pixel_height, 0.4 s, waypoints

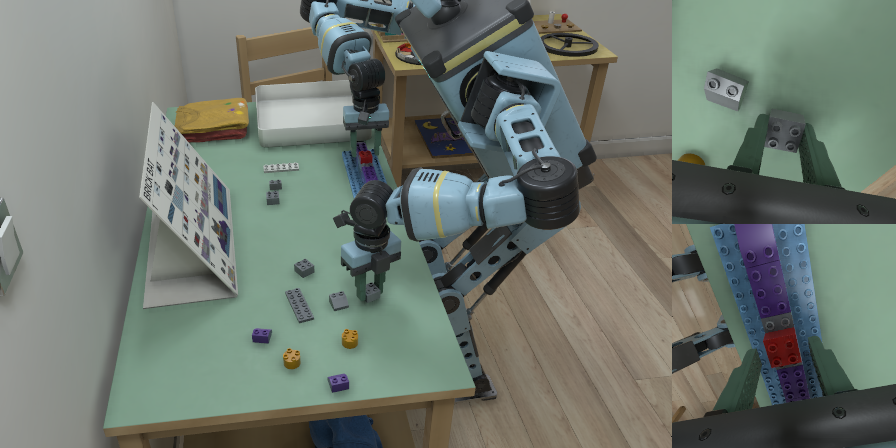R 67 818 1505, 0 100 -1, -99 0 -12, 49. L 58 865 1003, -1 100 0, 87 1 49, 31. Base. Camera 893, -1 57 82, 100 1 0

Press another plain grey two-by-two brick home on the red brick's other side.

R346145102500500500500 L364250092500508500469 B500500500
